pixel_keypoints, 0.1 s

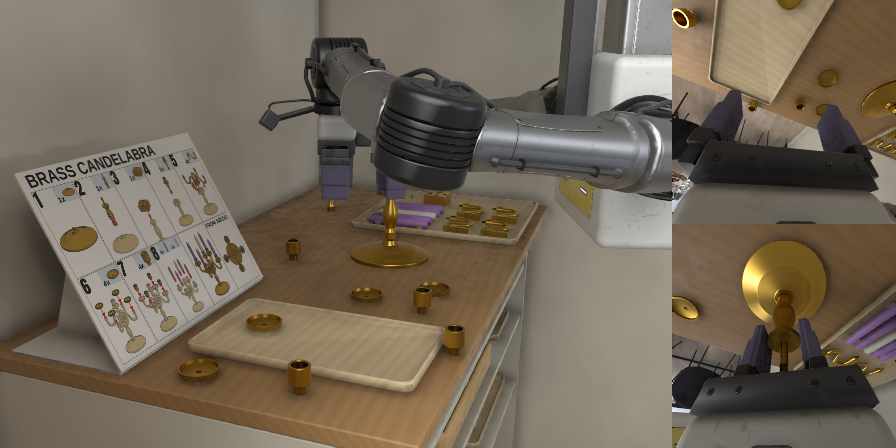R 110 -66 1482, -1 97 26, -33 -25 91, 35. L 3 -60 1095, -1 97 26, 6 -26 96, 94. Base. Camera 1321, 1 -97 -26

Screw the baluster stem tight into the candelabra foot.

R556360499552453501556445498 L501316500 B500500500
